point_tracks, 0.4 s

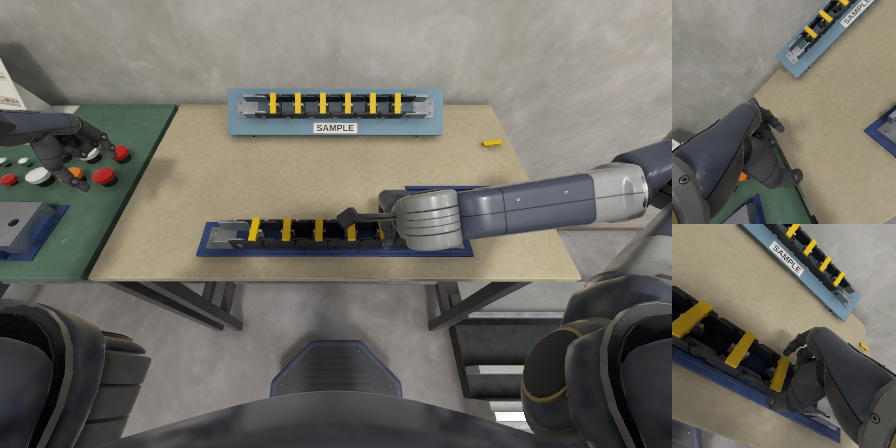R 104 9 551, 0 53 85, 0 -85 53, 43, tips 15 6 124, 15 86 125, 7 43 70, -10 40 61, -21 39 55. L -437 -103 463, 0 53 85, -17 84 -52, 43, tips 16 -7 124, 14 -87 125, 6 -44 74, -10 -40 66, -21 -39 59. Base. Head 0 58. Camera 1372, 0 -53 -85
0: (393.5, 191.8, 0.450)
1: (384.4, 239.9, 0.534)
2: (381.6, 215.0, 0.568)
3: (0.015, 0.006, 0.124)
4: (0.015, 0.086, 0.125)
5: (0.007, 0.043, 0.070)
6: (-0.010, 0.040, 0.061)
7: (-0.021, 0.039, 0.055)
10: (28.5, 106.3, 0.361)
11: (83.7, 179.7, 0.447)
12: (106.7, 154.7, 0.480)
13: (0.016, -0.007, 0.124)
14: (0.014, -0.087, 0.125)
15: (0.006, -0.044, 0.074)
16: (-0.010, -0.040, 0.066)
17: (-0.021, -0.039, 0.059)
base: (0.000, 0.000, 0.000)
head: (0.002, 1.013)

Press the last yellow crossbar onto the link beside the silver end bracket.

0: (408.8, 172.7, 0.434)
1: (395.1, 225.1, 0.519)
2: (393.7, 200.5, 0.553)
5: (0.007, 0.043, 0.074)
6: (-0.010, 0.040, 0.064)
7: (-0.021, 0.039, 0.057)
10: (28.6, 106.5, 0.362)
11: (83.7, 179.8, 0.447)
12: (106.7, 154.9, 0.480)
14: (0.015, -0.087, 0.125)
16: (-0.010, -0.040, 0.065)
head: (-0.001, 1.010)
